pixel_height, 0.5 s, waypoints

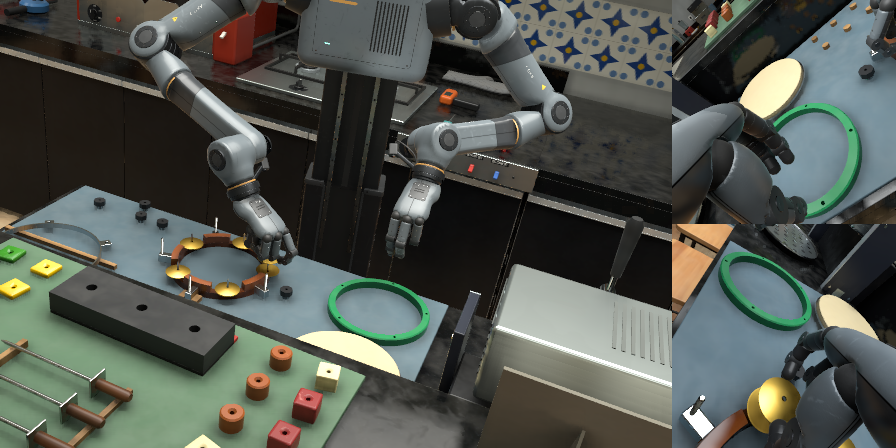R -34 760 1208, 2 100 3, 75 0 -66, 25, tips 17 18 107, 27 75 109, 6 45 67, -13 42 59. L 226 696 1218, 1 100 0, 36 0 93, 34, tips 17 -22 123, 26 -72 124, 6 -72 125, -13 -40 67. Base. Camera 815, 7 48 88, 99 -14 0

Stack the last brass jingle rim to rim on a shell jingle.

R266265039500500499485t501503499i500497499m500500500r500500500 L398248110500500500501t500500500i500500500m500500500r500500500 B500500500
